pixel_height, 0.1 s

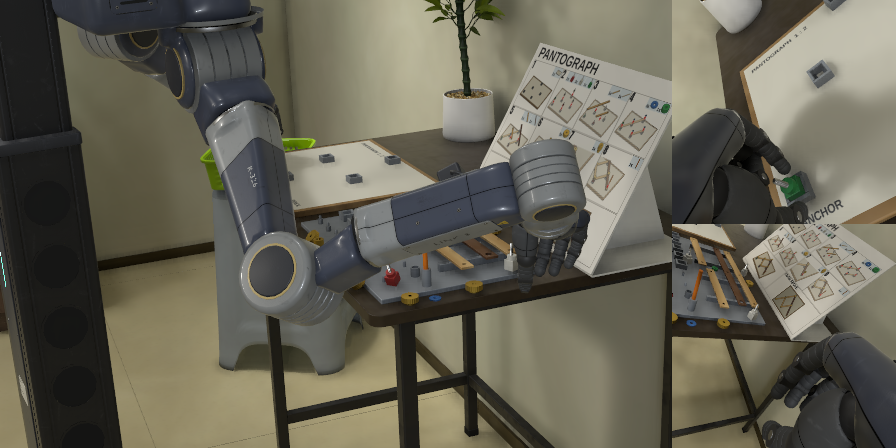R 198 500 1231, -8 95 30, 34 -26 90, 20, tips 15 30 124, 21 64 126, 4 64 125, -12 65 122, -28 67 109. L -185 590 2204, 0 100 -1, -94 -1 -34, 15, tips 15 -25 125, 15 -68 125, 6 -43 74, -10 -40 66, -22 -39 60. Base. Camera 629, -2 33 94, 100 6 0

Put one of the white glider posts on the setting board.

R528271129t500499500i500500500m500501500r500500500l500500500 L263134067500500500501t500501500i500500500m500500500r500500499l501500500 B500500500
